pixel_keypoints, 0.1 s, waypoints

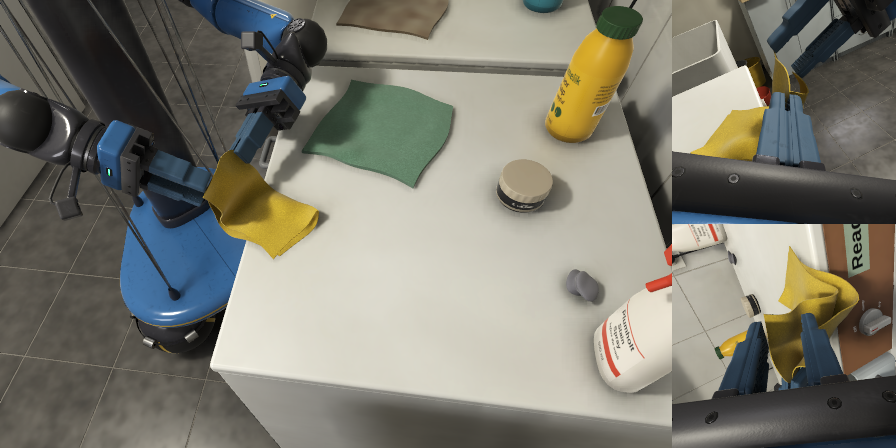R -189 -50 629, 91 36 22, -37 41 84, 32. L -137 -107 678, -38 85 -36, -76 -7 65, 2. Camera 554, -5 -57 -82

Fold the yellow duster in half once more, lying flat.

R273396507363425489361459502 L440300500402391497409390502
